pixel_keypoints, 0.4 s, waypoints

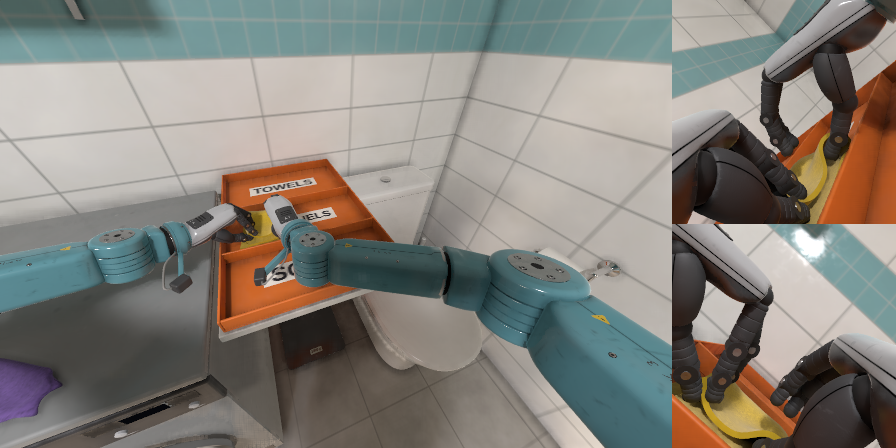R -143 -5 535, -31 18 93, -34 -94 8, 32, tips 15 23 125, 21 70 125, 4 70 125. L -200 19 528, 37 29 88, -47 88 -9, 0, tips 15 -35 126, 21 -49 125, 4 -51 127. Base. Head 9 40. Camera 396, 0 -76 -65

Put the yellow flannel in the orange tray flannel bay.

R444481481444514485437483485t500500500i500500500m500500500 L370486500t501485496i499508497m501507496 E500500
